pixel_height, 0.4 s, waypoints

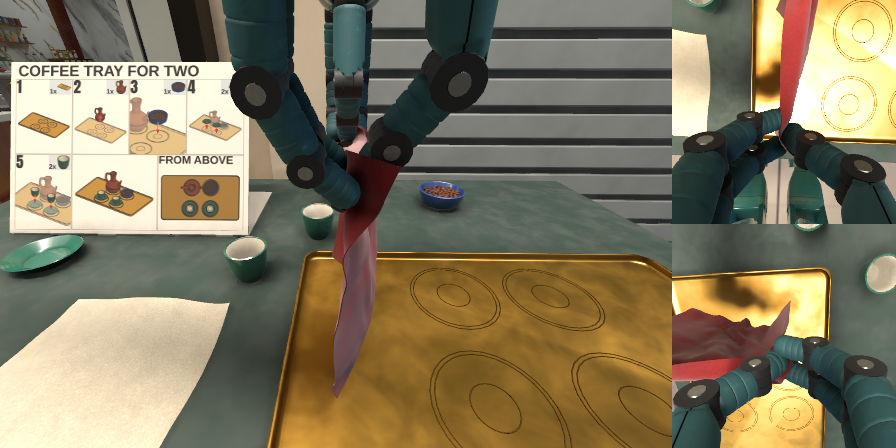R 10 50 265, 0 100 0, 2 0 100, 0, tips 0 -5 143, 12 1 143, -12 7 146. L 8 41 129, 1 98 21, 100 0 -3, 0, tips 0 6 147, 12 -6 148, -12 -4 148. Base. Head 0 30. Camera 261, 0 50 87, 100 0 0

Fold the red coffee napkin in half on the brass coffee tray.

R331141198500501500500t500507496i500499499m500492496 L326181211t500488494i500511495m500511495 B500500500 E500500
